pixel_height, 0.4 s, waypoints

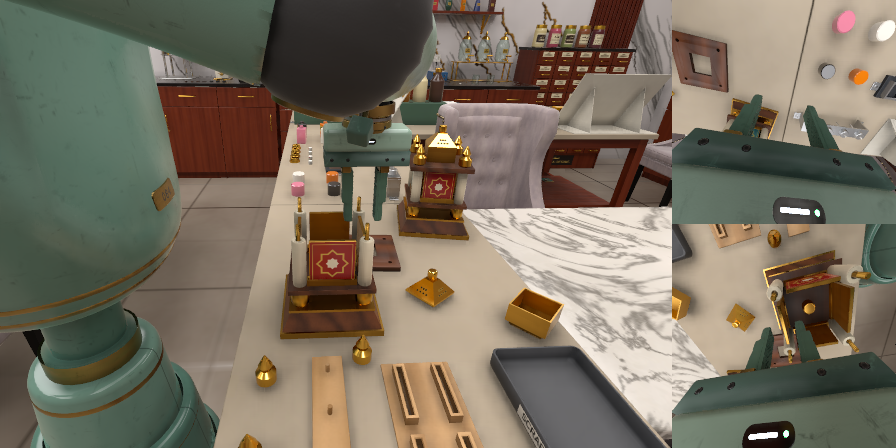R 42 220 486, 1 100 0, -100 1 -6, 31. L 36 185 859, 0 100 0, 0 0 100, 59. Base. Camera 386, 1 44 90, 100 -2 0

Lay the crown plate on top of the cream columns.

R365201200500500500510 L351140182 B500500500
